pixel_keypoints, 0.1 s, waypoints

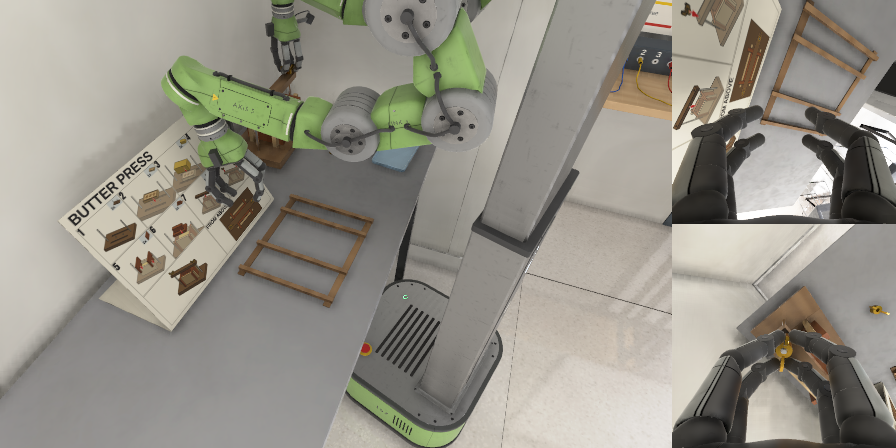R -140 -457 1301, 0 68 74, 53 63 -58, 2, tips 19 -6 147, 18 13 147, -18 7 147, -18 -12 147. L -196 -65 954, 25 73 64, 97 -16 -20, 46, tips 18 30 146, 18 -31 147, -18 -31 146, -18 31 146. Base. Camera 819, 0 -68 -74

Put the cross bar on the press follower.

R448203500450263499452266502t500526482i500462474m500464473r500538474 L384383500423449499393457501t500500500i500499499m500499500r500500500 B500500500
